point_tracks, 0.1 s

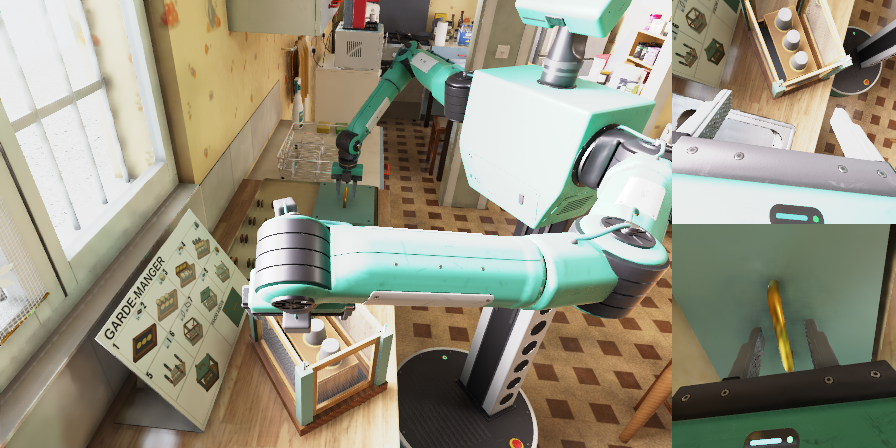R 37 -110 1554, -4 82 56, 100 8 -6, 45. L -49 123 588, -4 42 91, 100 1 4, 110. Base. Camera 837, 4 -83 -56
0: (346.6, 164.5, 1.486)
1: (336.3, 192.8, 1.555)
2: (353.7, 194.2, 1.552)
10: (296.6, 286.4, 0.479)
11: (346.0, 310.4, 0.590)
12: (254.1, 309.9, 0.585)
base: (0.000, 0.000, 0.000)

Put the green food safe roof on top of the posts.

0: (346.4, 166.7, 1.491)
1: (336.1, 194.8, 1.561)
2: (353.4, 196.2, 1.557)
10: (296.8, 286.4, 0.479)
11: (346.2, 310.3, 0.590)
12: (254.3, 309.8, 0.585)
